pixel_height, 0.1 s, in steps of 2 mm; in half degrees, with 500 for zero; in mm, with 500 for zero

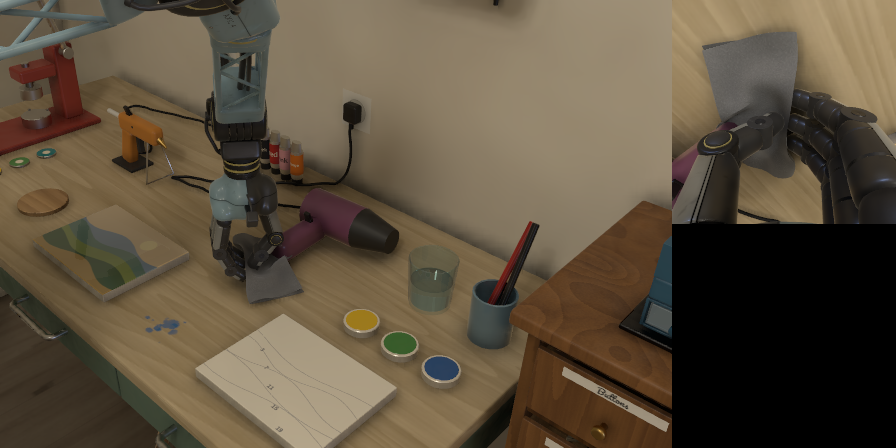R -144 755 1072, 0 100 0, -98 0 -21, 0, tips 0 -12 175, 30 13 179, 0 12 177, -30 13 178. Camera 1534, 1 53 85, 100 -2 0

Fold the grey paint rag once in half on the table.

R239259389500500500521t500486501i500507500m500511501r500507500
